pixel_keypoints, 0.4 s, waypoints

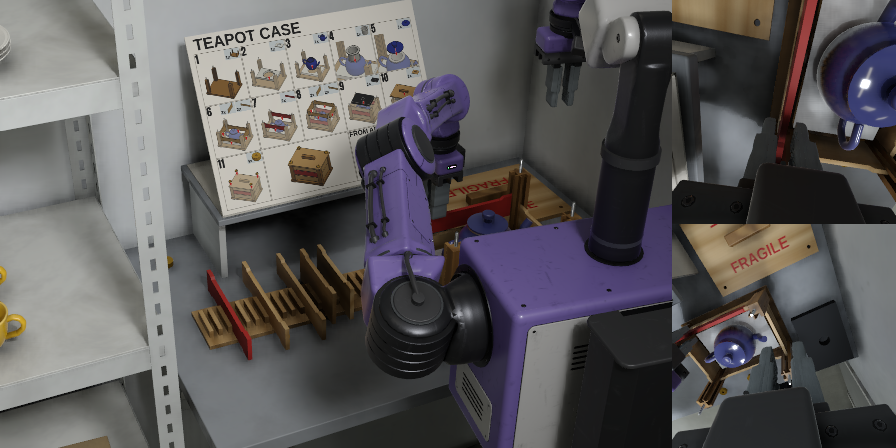R 384 -218 1878, -1 84 54, 98 -10 17, 18. L 172 -29 1919, -1 84 55, 41 50 -76, 18. Base. Camera 1133, 1 -84 -54

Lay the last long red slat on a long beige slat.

R730212500 L584324461589427462573411463
